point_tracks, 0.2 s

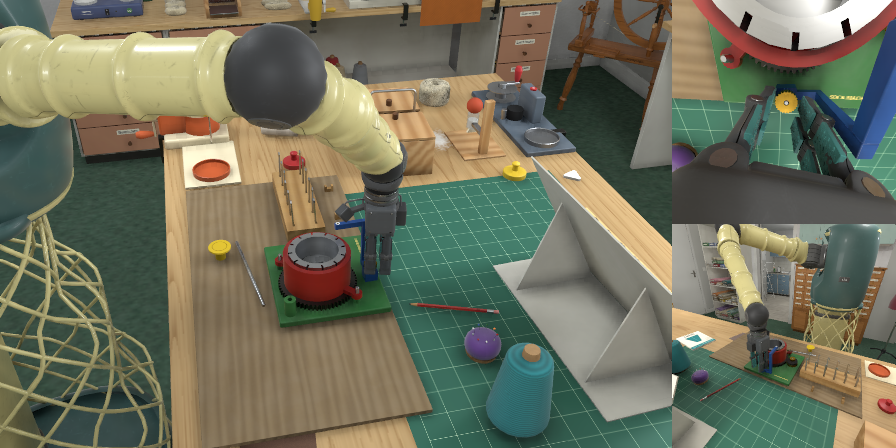R 83 70 1352, -1 81 58, 3 -58 81, 33. Base. Camera 919, 0 -81 -58
0: (379.3, 208.5, 1.283)
1: (376.7, 266.6, 1.331)
2: (376.2, 250.2, 1.374)
base: (0.000, 0.000, 0.000)

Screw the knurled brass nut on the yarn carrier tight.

0: (378.7, 207.3, 1.286)
1: (380.2, 265.1, 1.335)
2: (371.8, 249.3, 1.376)
